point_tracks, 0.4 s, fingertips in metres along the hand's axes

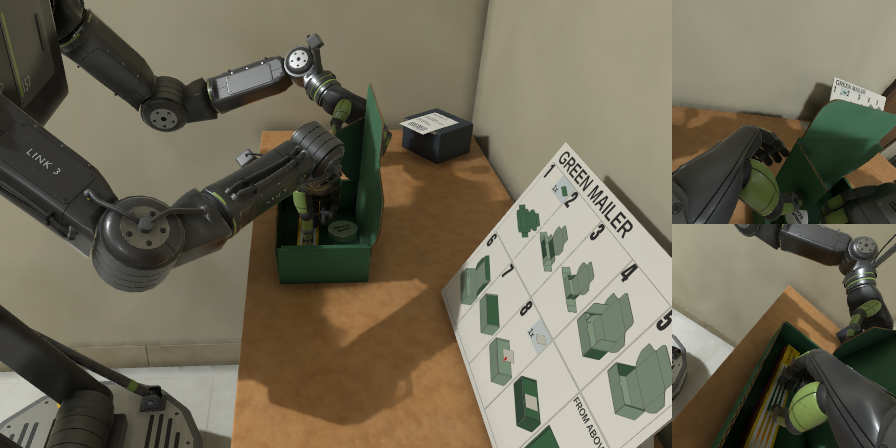R -48 6 1078, -2 85 53, -1 -53 85, 28, tips 15 26 124, 21 69 125, 4 70 125, -13 70 122, -27 72 109. L 45 -139 1138, 1 90 -44, -100 -2 -6, 51, tips 15 -10 124, 22 -77 125, 4 -76 125, -13 -79 122, -26 -82 109. Base. Camera 1422, 2 -85 -52
0: (306.5, 163.9, 1.015)
1: (306.7, 234.1, 1.058)
2: (307.4, 219.3, 1.099)
3 thumb: (0.015, 0.026, 0.124)
4 index: (0.021, 0.069, 0.125)
5 middle: (0.004, 0.070, 0.125)
6 ring: (-0.013, 0.070, 0.122)
7 little: (-0.027, 0.072, 0.109)
10: (357.6, 93.4, 1.191)
11: (340.1, 146.0, 1.136)
12: (378.8, 146.9, 1.141)
13 thumb: (0.015, -0.010, 0.124)
14 index: (0.022, -0.077, 0.125)
15 middle: (0.004, -0.076, 0.125)
16 ring: (-0.013, -0.079, 0.122)
17 little: (-0.026, -0.082, 0.109)
base: (0.000, 0.000, 0.000)

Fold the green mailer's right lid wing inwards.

0: (306.4, 168.8, 1.018)
1: (306.3, 240.0, 1.056)
2: (307.1, 222.5, 1.105)
3 thumb: (0.015, 0.020, 0.125)
4 index: (0.021, 0.072, 0.125)
10: (358.5, 88.2, 1.220)
11: (340.5, 139.2, 1.164)
12: (380.1, 140.3, 1.169)
13 thumb: (0.015, -0.013, 0.125)
14 index: (0.021, -0.081, 0.126)
15 middle: (0.004, -0.082, 0.125)
16 ring: (-0.013, -0.082, 0.121)
17 little: (-0.028, -0.083, 0.110)
